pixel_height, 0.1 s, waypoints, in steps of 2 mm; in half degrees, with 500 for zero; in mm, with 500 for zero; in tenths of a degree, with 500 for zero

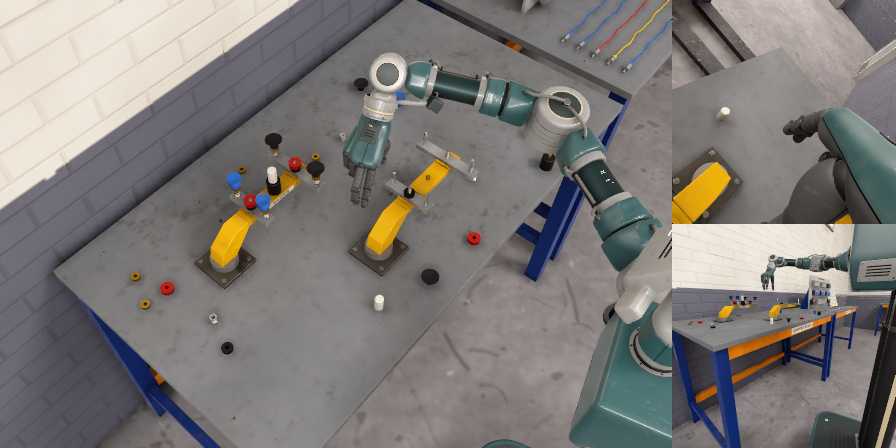R 56 1074 872, -1 100 0, -40 0 -91, 96, tips 15 -12 123, 23 106 124, 6 106 125, -10 41 65, -21 39 59. Base. Camera 2155, -1 82 58, 100 2 0

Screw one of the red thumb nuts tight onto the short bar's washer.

R370179540500500499500t500500500i500499500m501499500r500500500l500500499 B552499499
